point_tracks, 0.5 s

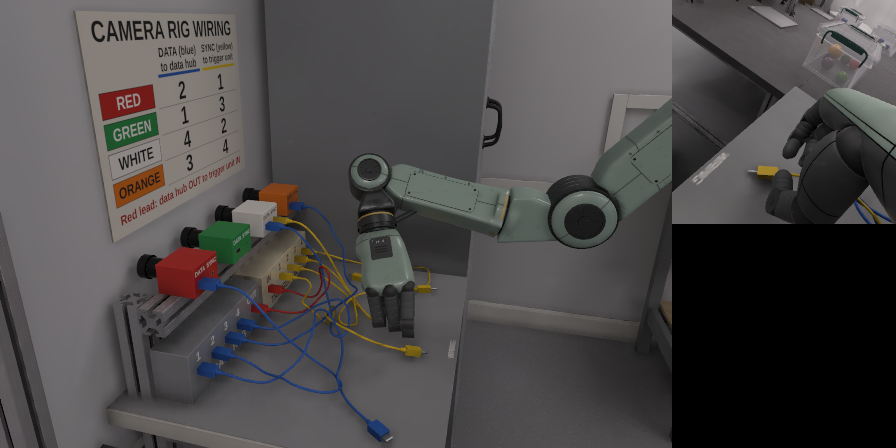R 115 171 857, 21 93 29, -7 31 -95, 6, tips 22 38 128, 24 75 130, 8 52 90, -13 49 79. Camera 512, 0 -93 -36
0: (393.1, 261.0, 0.822)
1: (405.4, 324.4, 0.870)
2: (406.4, 332.6, 0.845)
3: (0.022, 0.038, 0.128)
4: (0.024, 0.075, 0.130)
5: (0.008, 0.052, 0.090)
6: (-0.013, 0.049, 0.079)

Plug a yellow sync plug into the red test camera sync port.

0: (404.8, 268.7, 0.816)
1: (404.7, 332.6, 0.867)
2: (406.3, 341.2, 0.842)
3: (0.022, 0.037, 0.128)
